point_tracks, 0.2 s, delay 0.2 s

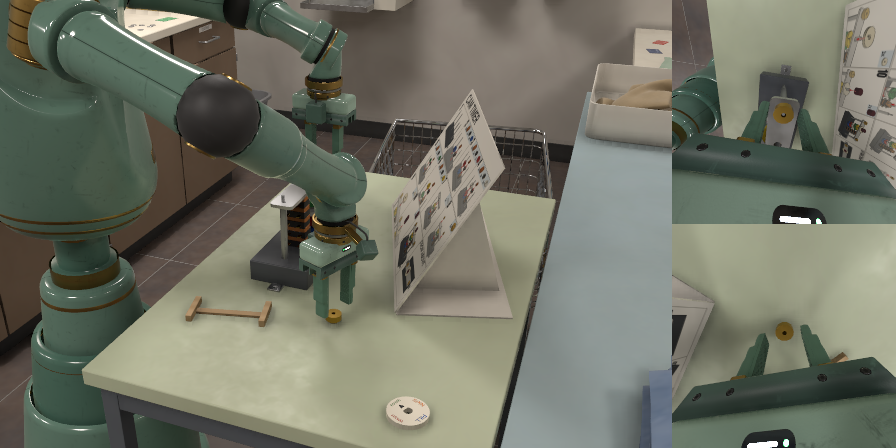R -2 125 1162, -1 90 44, -69 32 -66, 46. L -22 -131 1389, 0 89 45, 91 19 -37, 41. Base. Camera 662, 0 -90 -44
0: (334.1, 234.4, 1.109)
1: (347.4, 293.4, 1.183)
2: (319.1, 309.3, 1.140)
10: (323.0, 93.4, 1.335)
11: (337.8, 157.0, 1.378)
12: (309.1, 152.1, 1.400)
base: (0.000, 0.000, 0.000)

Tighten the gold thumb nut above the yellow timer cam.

10: (323.0, 93.4, 1.336)
11: (338.9, 154.2, 1.392)
12: (307.2, 154.8, 1.388)
